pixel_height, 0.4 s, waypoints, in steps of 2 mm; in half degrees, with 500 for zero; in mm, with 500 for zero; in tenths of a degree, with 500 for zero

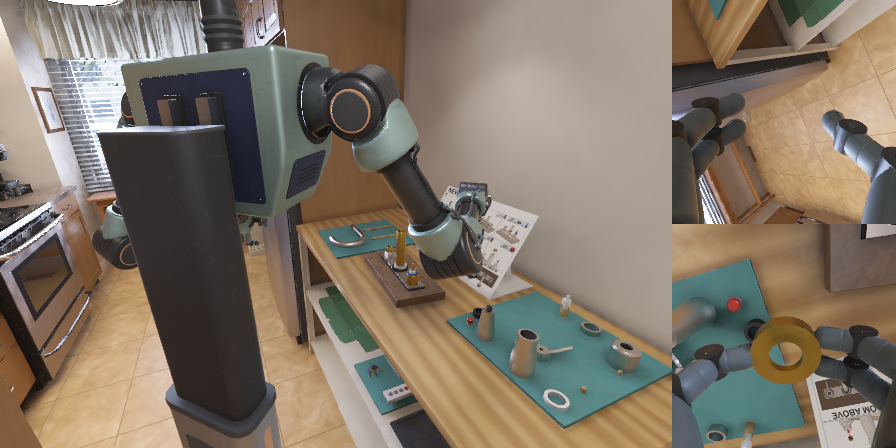R 352 498 835, -1 100 0, -14 0 99, 38, tips 0 -28 129, 12 28 130, -12 27 130. L -313 468 1125, 17 72 68, -22 70 -68, 60, tips 0 39 145, 12 -38 147, -12 -38 146. Base. Camera 1498, -2 37 93, 100 5 0

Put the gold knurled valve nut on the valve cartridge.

R434263498500450500485t500510496i500491497m500492497 L258232515t500500500i500500500m500500500 B500500500
